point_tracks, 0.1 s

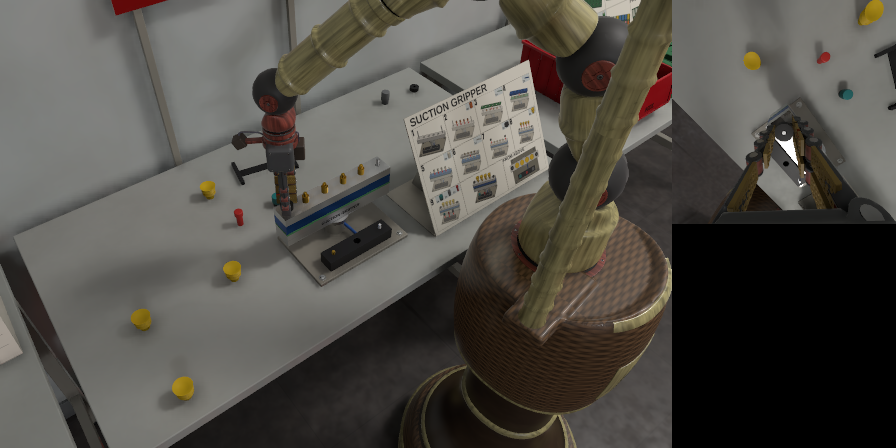R -107 -48 1215, 1 69 73, -3 -73 69, 27. Base. Camera 1018, -1 -69 -72
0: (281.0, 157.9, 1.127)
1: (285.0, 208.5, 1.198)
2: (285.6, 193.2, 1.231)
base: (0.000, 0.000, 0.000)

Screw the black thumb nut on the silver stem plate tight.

0: (280.8, 158.2, 1.128)
1: (284.9, 211.3, 1.194)
2: (285.7, 191.1, 1.237)
